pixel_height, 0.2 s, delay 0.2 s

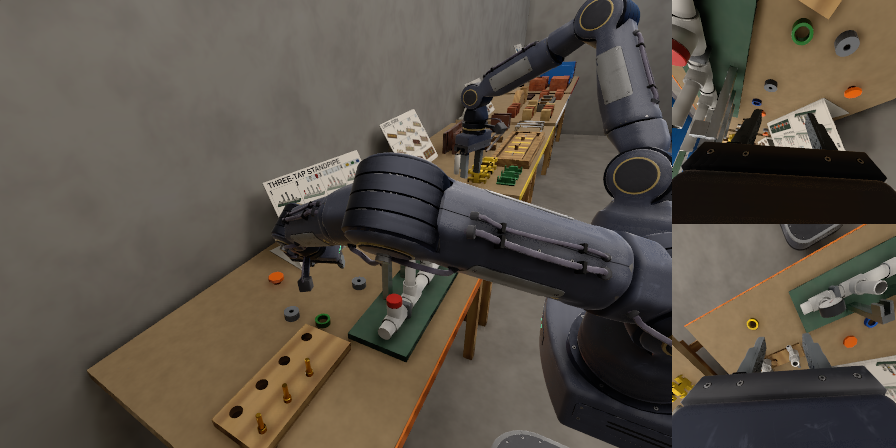R 382 387 1052, 0 100 0, -82 0 -58, 52. L -64 456 708, 16 76 63, -97 0 24, 63. Base. Camera 628, -4 45 89, 100 9 0

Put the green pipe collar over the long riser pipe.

R470171242 L318296086509509498500
